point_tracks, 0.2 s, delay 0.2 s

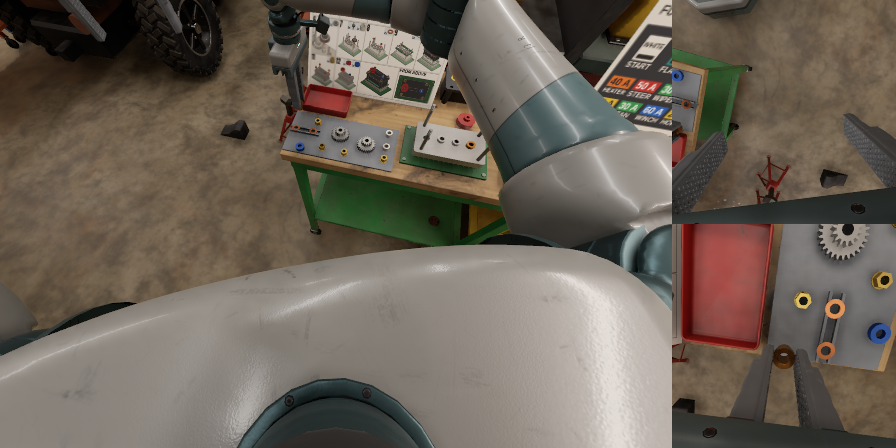R -111 -366 664, 0 36 93, -24 91 -35, 23. L -369 -365 414, 0 36 93, -98 16 -6, 128. Head -10 69. Camera 551, 0 -36 -93
0: (290.0, 56.9, 0.552)
1: (299.6, 94.3, 0.672)
2: (295.3, 104.6, 0.657)
10: (61.3, -80.0, 0.302)
11: (93.1, 29.7, 0.409)
12: (176.6, 21.2, 0.418)
head: (-0.176, 1.201)

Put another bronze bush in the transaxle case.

0: (313.1, 36.0, 0.492)
1: (318.0, 84.1, 0.607)
2: (316.0, 89.3, 0.600)
10: (61.1, -80.3, 0.301)
11: (92.9, 29.6, 0.408)
12: (176.7, 21.1, 0.418)
